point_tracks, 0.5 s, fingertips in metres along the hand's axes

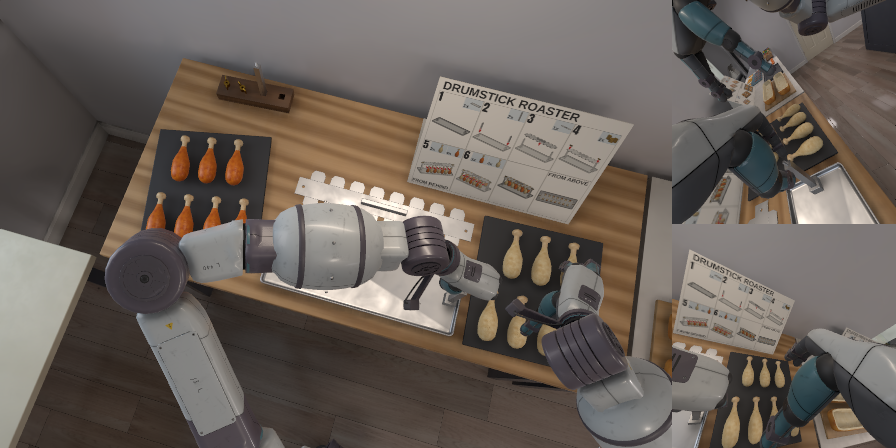R 396 138 921, 0 28 96, 64 -73 22, 119, tips 21 -13 152, 30 130 154, 6 130 155. L 271 138 1046, 7 26 96, -98 -19 12, 15, tips 21 -33 153, 23 -82 155, 9 -55 84. Base. Camera 1216, 0 -28 -96
0: (579.4, 287.6, 0.806)
1: (527.7, 326.9, 0.906)
2: (569.1, 269.3, 0.936)
3 thumb: (0.021, -0.013, 0.152)
4 index: (0.030, 0.130, 0.154)
5 middle: (0.006, 0.130, 0.155)
10: (475.4, 280.0, 0.931)
11: (455.4, 287.1, 1.048)
12: (472.0, 290.4, 1.044)
13 thumb: (0.021, -0.033, 0.153)
14 index: (0.023, -0.082, 0.155)
15 middle: (0.009, -0.055, 0.084)
base: (0.000, 0.000, 0.000)

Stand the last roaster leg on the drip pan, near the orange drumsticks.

0: (579.4, 287.8, 0.806)
1: (527.6, 327.0, 0.906)
2: (569.1, 269.5, 0.936)
10: (481.9, 276.1, 0.895)
11: (460.2, 283.9, 1.013)
12: (477.8, 287.4, 1.008)
13 thumb: (0.022, -0.032, 0.153)
14 index: (0.023, -0.083, 0.155)
15 middle: (0.009, -0.055, 0.090)
